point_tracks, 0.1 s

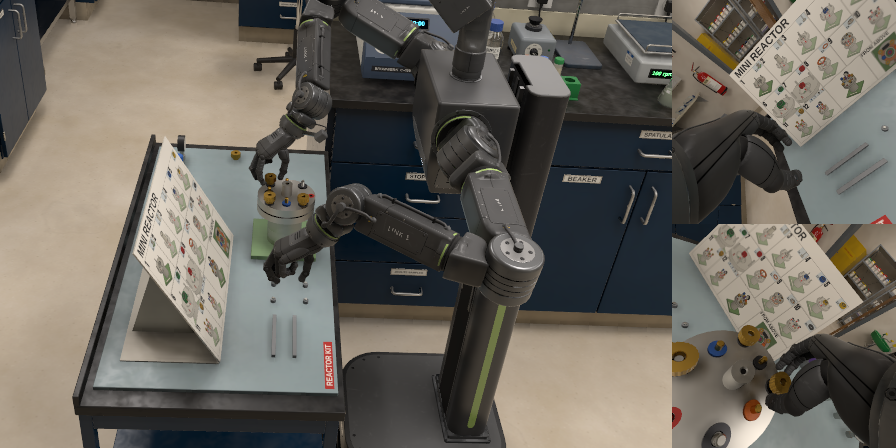R -150 -107 1838, -7 81 59, -91 18 -36, 32, tips 13 17 104, 20 61 106, 5 62 105, -8 34 52, -18 33 48. L -87 98 1490, -8 82 57, 100 4 8, 33, tips 12 -17 104, 20 -62 106, 5 -62 105, -8 -34 55, -18 -33 50. Base. Camera 1146, 8 -82 -57
0: (271.4, 130.8, 1.768)
1: (280.6, 174.6, 1.848)
2: (259.2, 178.2, 1.829)
3: (0.013, 0.017, 0.104)
4: (0.020, 0.061, 0.106)
5: (0.005, 0.062, 0.105)
6: (-0.008, 0.034, 0.052)
7: (-0.018, 0.033, 0.048)
10: (291.8, 222.8, 1.421)
11: (302.6, 275.9, 1.492)
12: (274.4, 274.8, 1.488)
13: (0.012, -0.017, 0.104)
14: (0.020, -0.062, 0.106)
15: (0.005, -0.062, 0.105)
16: (-0.008, -0.034, 0.055)
17: (-0.018, -0.033, 0.050)
base: (0.000, 0.000, 0.000)

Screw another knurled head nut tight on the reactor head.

0: (272.3, 130.2, 1.769)
1: (276.8, 171.5, 1.857)
2: (263.1, 180.5, 1.821)
3: (0.012, 0.018, 0.104)
5: (0.005, 0.061, 0.105)
6: (-0.009, 0.035, 0.054)
7: (-0.017, 0.033, 0.050)
10: (291.9, 223.0, 1.421)
11: (302.5, 276.0, 1.492)
12: (274.5, 275.0, 1.488)
13: (0.012, -0.016, 0.104)
